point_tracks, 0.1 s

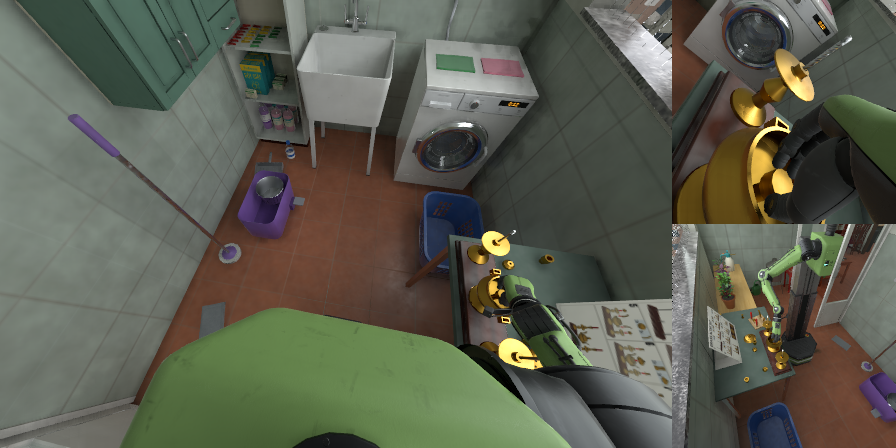R 511 217 687, 28 48 83, 38 -85 37, 24, tips 15 31 125, 24 70 125, 6 70 125, -10 40 66. Base. Camera 886, 0 -48 -88
0: (516.9, 283.7, 0.588)
1: (500.9, 300.9, 0.679)
2: (502.3, 287.1, 0.695)
3: (0.015, 0.031, 0.125)
4: (0.024, 0.070, 0.125)
5: (0.006, 0.070, 0.125)
6: (-0.010, 0.040, 0.066)
base: (0.000, 0.000, 0.000)

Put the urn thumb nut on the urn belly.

0: (517.5, 283.4, 0.589)
1: (500.5, 298.2, 0.684)
2: (502.0, 289.5, 0.694)
3: (0.016, 0.039, 0.122)
4: (0.023, 0.067, 0.124)
5: (0.006, 0.063, 0.124)
6: (-0.010, 0.040, 0.064)
